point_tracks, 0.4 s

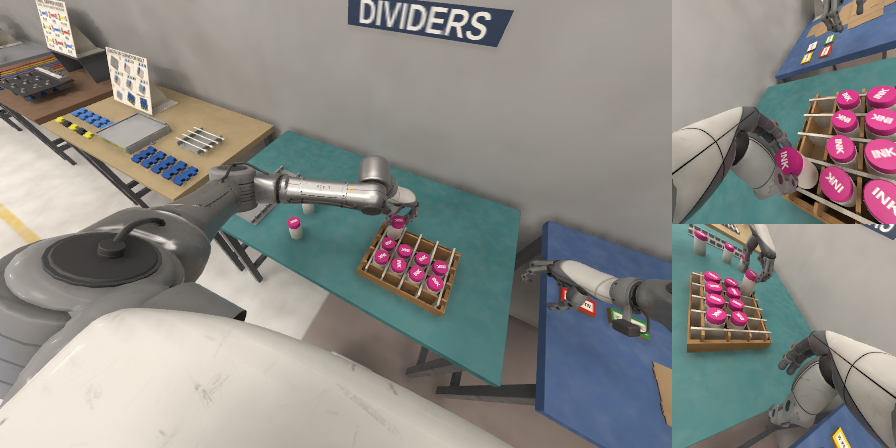R 519 172 569, 0 59 81, -26 -78 57, 55, tips 13 15 134, 26 86 136, 7 87 135, -11 43 71. L 206 -11 737, 0 61 79, -97 21 -15, 38, tips 14 -23 134, 26 -77 135, 7 -77 135, -11 -46 60. Base. Camera 734, 0 -59 -81
0: (580.8, 270.9, 0.473)
1: (551.1, 305.3, 0.548)
2: (528.0, 277.2, 0.591)
3: (0.013, 0.015, 0.134)
4: (0.026, 0.086, 0.136)
5: (0.007, 0.087, 0.135)
6: (-0.011, 0.043, 0.071)
10: (406.8, 193.6, 0.642)
11: (389.4, 221.4, 0.733)
12: (405.8, 217.8, 0.741)
13: (0.014, -0.023, 0.134)
14: (0.026, -0.077, 0.135)
15: (0.007, -0.077, 0.135)
16: (-0.011, -0.046, 0.060)
base: (0.000, 0.000, 0.000)

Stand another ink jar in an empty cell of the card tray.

0: (580.9, 271.0, 0.473)
1: (551.2, 305.4, 0.548)
2: (527.9, 277.2, 0.591)
5: (0.007, 0.086, 0.135)
6: (-0.011, 0.043, 0.070)
10: (403.2, 203.7, 0.675)
11: (389.1, 228.5, 0.767)
12: (400.7, 225.9, 0.774)
13: (0.015, -0.043, 0.130)
14: (0.024, -0.067, 0.133)
15: (0.007, -0.067, 0.132)
